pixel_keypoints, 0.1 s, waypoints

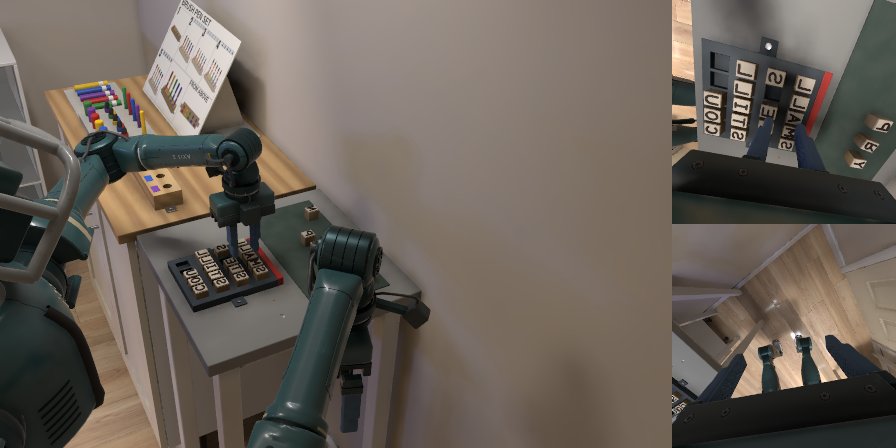R 7 208 883, -3 83 56, 14 56 -82, 110. L -175 44 1309, -4 83 55, 86 -25 44, 31. Base. Camera 837, 3 -83 -56

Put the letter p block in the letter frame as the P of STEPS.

R509635500 L451429540463502538440513539 B501500500
